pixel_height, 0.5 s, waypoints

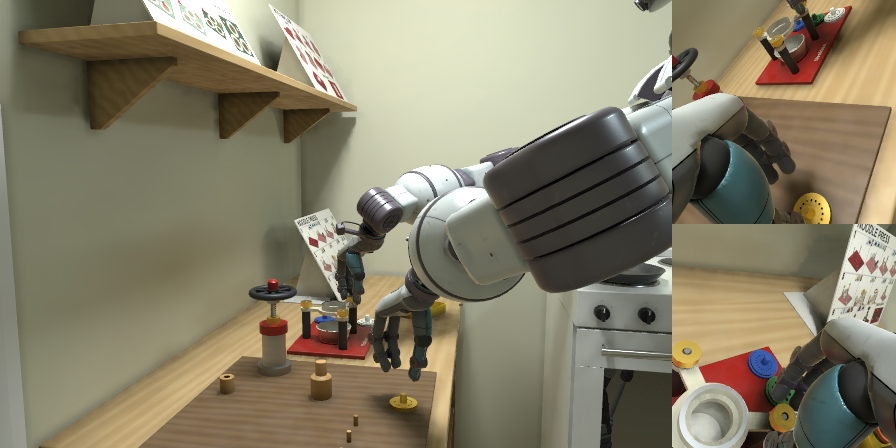R 40 342 1367, 1 100 0, -36 0 93, 32, tips 22 32 153, 33 84 155, 9 85 154. L 117 371 962, -1 100 -1, 59 0 -81, 40, tips 21 -28 153, 34 -88 154, 9 -88 154. Base. Camera 457, 0 12 99, 100 1 0

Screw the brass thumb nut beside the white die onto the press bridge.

R352293115499395500499t500500500i500500500m500499500 L402363086500500500500t500500500i500501500m500500500 B500500500
